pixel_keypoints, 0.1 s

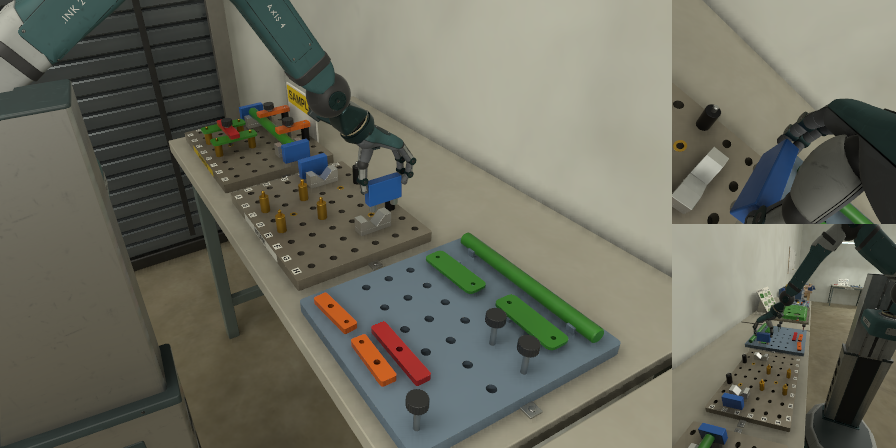R 94 -84 1070, 6 84 54, 89 -29 35, 71, tips 15 5 125, 24 91 126, 7 91 125. Base. Camera 1529, -6 -84 -54

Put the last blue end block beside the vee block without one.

R545357502530448505562433500t501519499i499490500m500490499 B500500500
